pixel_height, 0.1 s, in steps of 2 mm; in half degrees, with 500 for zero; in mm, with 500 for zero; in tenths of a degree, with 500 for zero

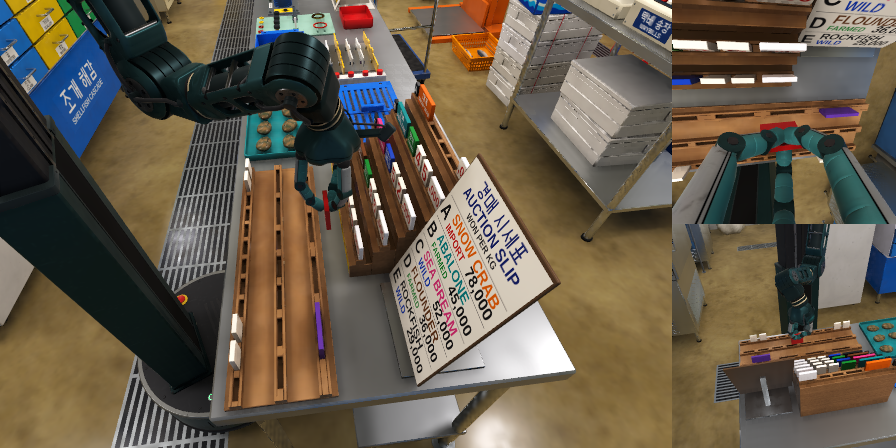R -22 430 430, 0 99 -16, -39 -15 -91, 3, tips 0 -7 150, 6 3 151, -13 8 153. Base. Camera 1411, -2 75 66, 100 3 0

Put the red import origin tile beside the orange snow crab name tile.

R351178500503500501507t500513492i478488483m526485482 B500500500
